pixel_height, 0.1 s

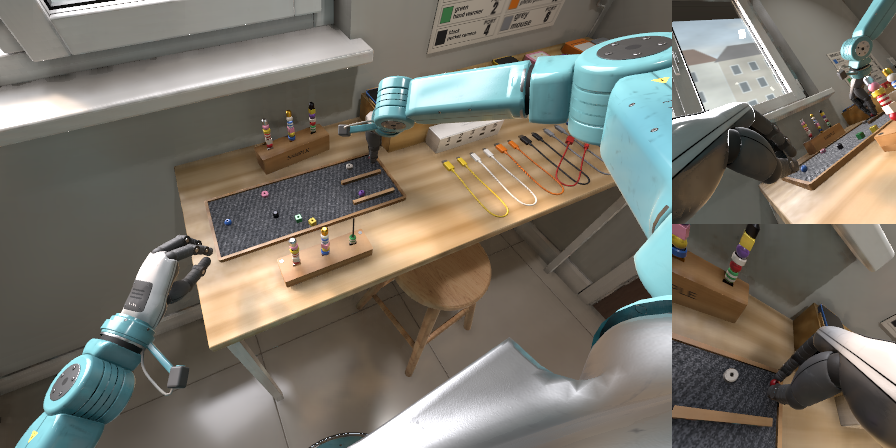R 84 497 573, 0 100 0, 1 0 100, 1, tips 15 35 125, 16 58 126, 6 44 68. L -223 467 280, 32 59 74, 0 78 -62, 2, tips 15 -38 124, 21 -55 125, 4 -56 125. Base. Camera 522, 0 80 60, 100 0 0

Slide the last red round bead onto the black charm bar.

R372150035500500500499t501510497i501491497m500500498 L202256055500500500499t500500500i500500500m500500500 B500500500
